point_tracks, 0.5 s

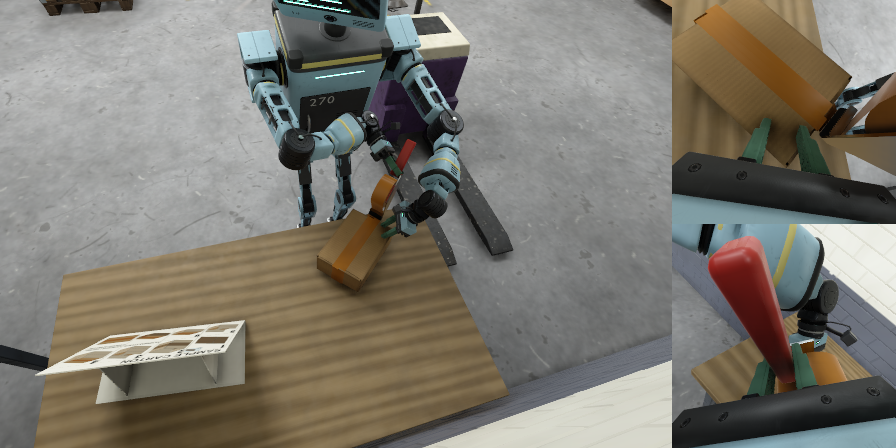R 219 -180 1143, 55 83 -8, -37 16 -91, 22. L 176 21 1176, -62 40 68, 4 -84 54, 35. Base. Camera 1115, 5 -53 -84
0: (378.6, 143.3, 1.152)
1: (399.1, 171.2, 1.162)
2: (396.7, 171.4, 1.124)
10: (409.8, 215.0, 1.095)
11: (383.7, 222.5, 1.191)
12: (384.4, 235.6, 1.161)
base: (0.000, 0.000, 0.000)

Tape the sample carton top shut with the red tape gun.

0: (382.6, 143.9, 1.199)
1: (400.8, 171.2, 1.188)
2: (400.3, 170.2, 1.169)
10: (409.4, 216.2, 1.102)
11: (383.8, 223.5, 1.199)
12: (384.4, 236.8, 1.170)
